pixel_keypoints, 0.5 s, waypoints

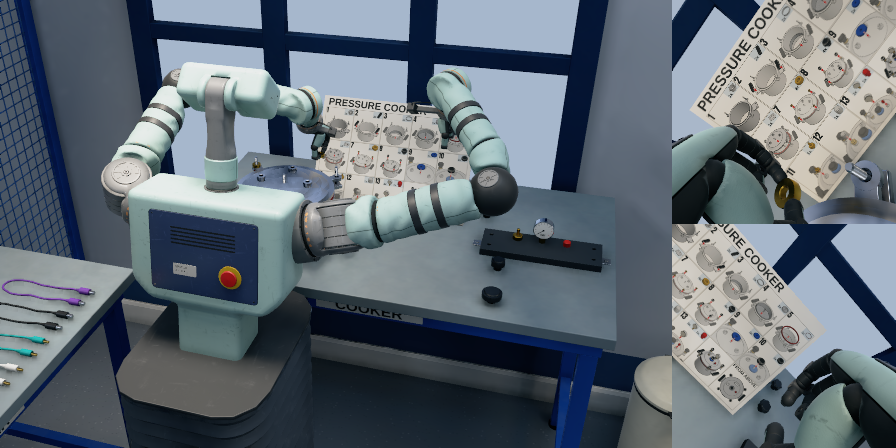R 254 -181 1793, 1 85 52, 30 -50 81, 9, tips 14 24 91, 15 55 92, 6 36 62. L -40 -170 1959, -6 84 54, -36 49 -80, 9, tips 14 -23 91, 15 -53 92, 6 -38 53. Base. Camera 1924, -1 -85 -52

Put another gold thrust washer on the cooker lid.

R612309500606387498610377502t500500500i499501500m500500500 L502342491498411493500406489t500496498i501506497m500500500
